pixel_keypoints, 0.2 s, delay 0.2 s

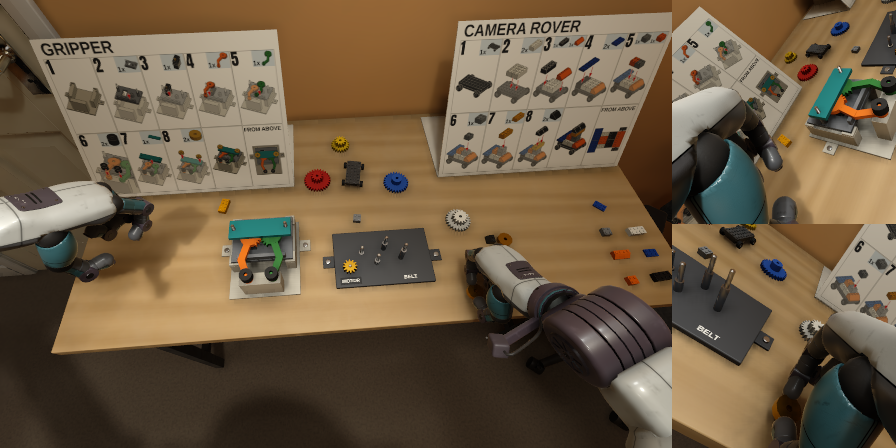R 255 124 602, -1 47 88, -8 -88 47, 9, tips 24 36 133, 26 77 135, 9 54 84. L -320 37 495, 0 48 88, -55 73 -40, 16, tips 24 -32 133, 26 -84 135, 9 -54 93. Base. Camera 601, 0 -49 -87

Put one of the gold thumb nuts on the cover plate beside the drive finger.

R661532399631584421628568415t500505498i501493497m500500496 L232473499279547501297524498t500500500i500500500m500500500 B500500500
